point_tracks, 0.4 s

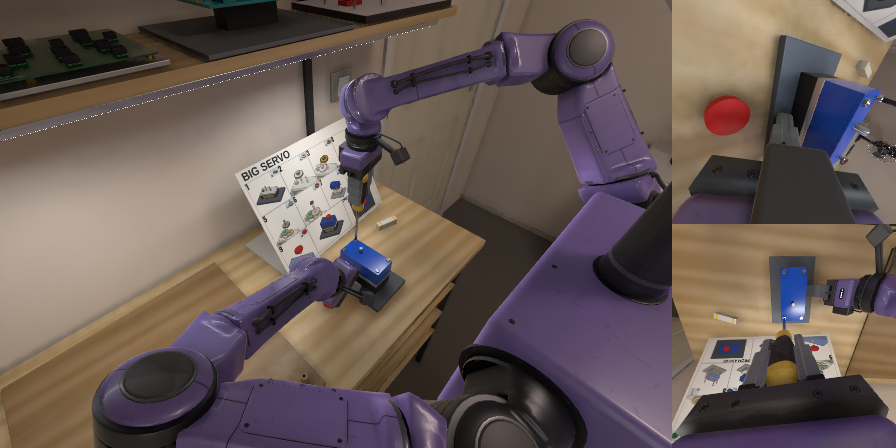R 51 -66 693, 0 73 68, -52 58 -62, 30. L 44 152 768, 42 24 87, 52 -85 -1, 0. Base. Camera 1523, 1 -73 -68
0: (361.5, 144.7, 0.612)
1: (363.3, 187.7, 0.709)
2: (352.7, 199.3, 0.678)
10: (332.3, 280.8, 0.663)
11: (355.1, 281.4, 0.768)
12: (350.9, 288.3, 0.768)
base: (0.000, 0.000, 0.000)

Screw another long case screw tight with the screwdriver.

0: (360.9, 145.6, 0.615)
1: (366.7, 194.7, 0.695)
2: (348.6, 193.4, 0.699)
10: (332.2, 281.6, 0.666)
11: (355.0, 282.4, 0.771)
12: (350.7, 289.2, 0.771)
